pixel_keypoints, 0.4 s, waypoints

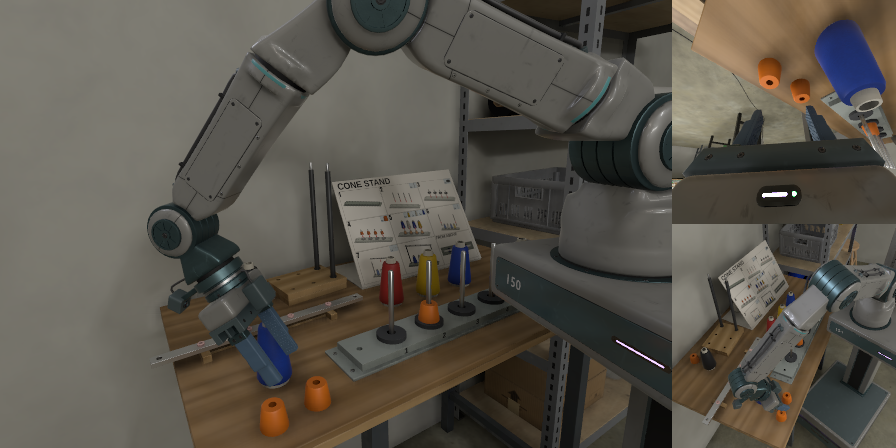R -78 188 518, 55 83 10, 19 -24 95, 62. Base. Camera 392, -5 -97 -23

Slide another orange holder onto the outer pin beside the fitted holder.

R362640458409771477423713483 B500500500
